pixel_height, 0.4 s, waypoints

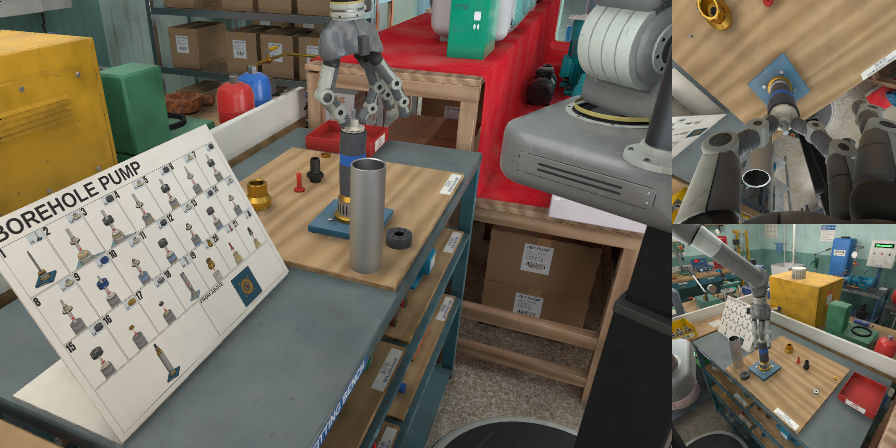R 32 297 1013, 6 100 2, 90 -7 43, 15, tips 0 -19 175, 30 97 175, 0 19 178, -30 97 175. Base. Camera 546, 0 47 88, 100 0 0

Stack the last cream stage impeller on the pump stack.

R351116245500500500486t500501500i500501499m500498499r500500500 B500500500
